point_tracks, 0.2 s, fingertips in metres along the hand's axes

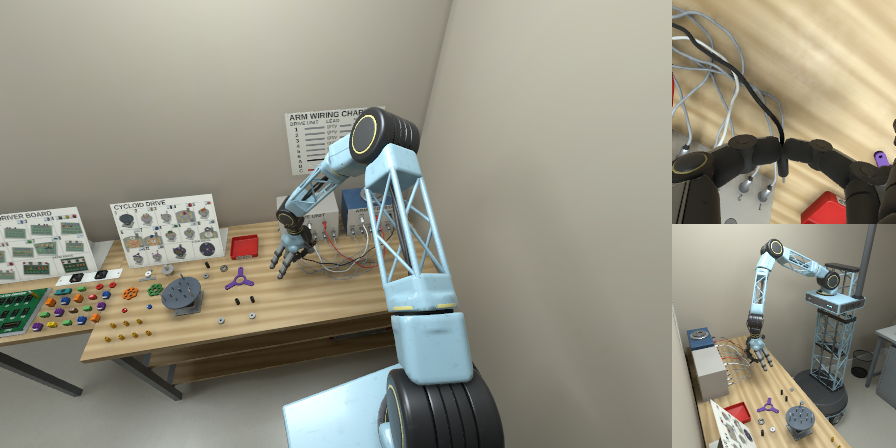R -146 135 1182, 2 65 76, -78 49 -39, 0, tips 0 -14 157, 30 116 164, 0 9 160, -30 116 163. Base. Camera 1076, 0 -70 -71
0: (296.2, 237.9, 1.091)
1: (301.8, 254.1, 1.186)
2: (297.8, 256.7, 1.179)
3 thumb: (0.000, -0.014, 0.157)
4 index: (0.030, 0.116, 0.164)
5 middle: (0.000, 0.009, 0.160)
6 ring: (-0.030, 0.116, 0.163)
base: (0.000, 0.000, 0.000)

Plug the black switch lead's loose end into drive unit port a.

0: (293.3, 234.4, 1.105)
1: (300.0, 250.5, 1.201)
2: (295.6, 252.6, 1.195)
3 thumb: (0.000, -0.012, 0.156)
5 middle: (0.000, 0.004, 0.157)
6 ring: (-0.030, 0.116, 0.164)
